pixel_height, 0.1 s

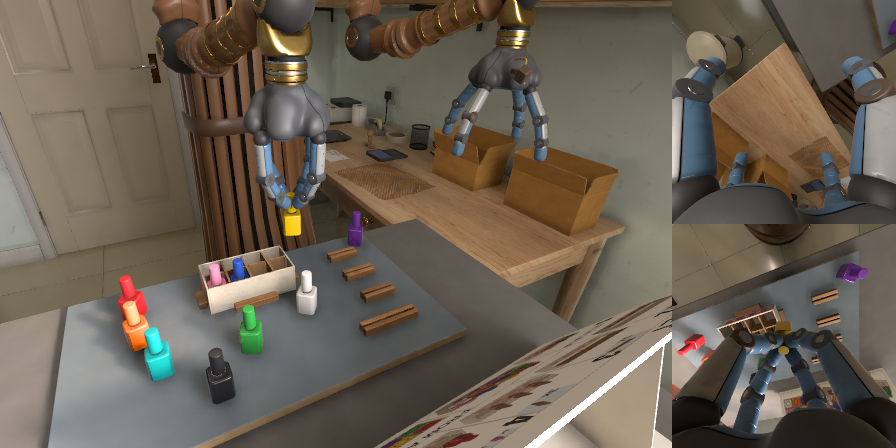R -69 267 572, 0 100 -1, 81 0 -59, 11, tips 0 -16 178, 15 -1 179, 0 14 179, -15 0 179. L 335 227 793, 0 100 -1, -79 -1 -61, 195, tips 0 110 179, 110 0 179, 0 -110 179, -110 0 179. Camera 445, 1 49 87, 100 -2 0

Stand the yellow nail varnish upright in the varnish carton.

R278199178500483500489t500510495i486500492m500485491r514500492 L489138218
